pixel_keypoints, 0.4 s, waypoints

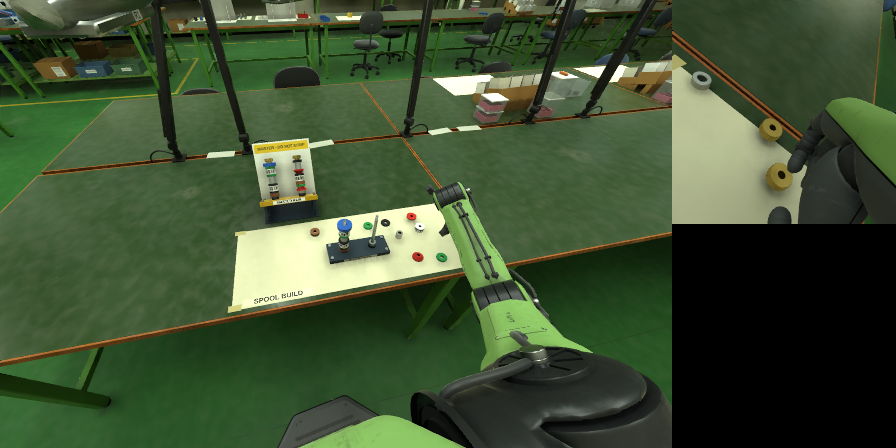R 386 30 806, -2 67 75, 95 -22 22, 20, tips 16 22 106, 17 71 107, 6 44 74, -10 40 65. Base. Head -18 48. Camera 663, 0 -67 -74

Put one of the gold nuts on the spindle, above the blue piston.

R640483511618523510631518509t500499499i499501499m500500500r500500500 B500500500 E501499
